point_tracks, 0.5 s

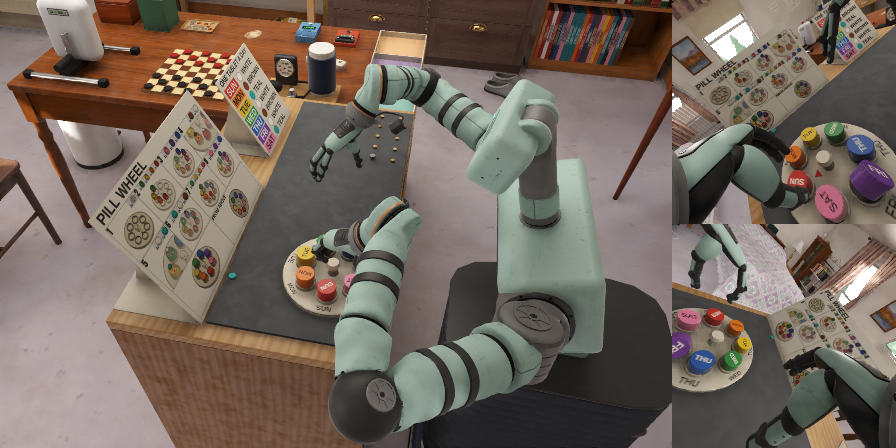R 5 -115 1106, -1 70 72, -90 30 -31, 81, tips 13 -11 103, 18 88 104, 3 89 105. L 10 66 986, 5 54 84, 96 21 -19, 45, tips 13 -11 105, 18 -69 106, 3 -68 105. Camera 881, 1 -70 -72
0: (338.2, 122.6, 1.020)
1: (358.2, 163.2, 1.122)
2: (316.0, 175.8, 1.091)
3: (0.013, -0.011, 0.103)
4: (0.018, 0.088, 0.104)
5: (0.003, 0.089, 0.105)
10: (337.0, 223.8, 0.885)
11: (356.6, 261.1, 0.980)
12: (323.9, 253.4, 0.992)
13: (0.013, -0.011, 0.105)
14: (0.018, -0.069, 0.106)
15: (0.003, -0.068, 0.105)

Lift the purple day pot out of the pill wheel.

0: (338.3, 122.3, 1.021)
1: (358.3, 162.9, 1.122)
2: (316.1, 175.5, 1.091)
4: (0.018, 0.089, 0.105)
10: (360.6, 220.1, 0.947)
11: (378.3, 251.7, 1.046)
12: (347.2, 244.7, 1.059)
13: (0.013, -0.010, 0.105)
15: (0.003, -0.069, 0.106)
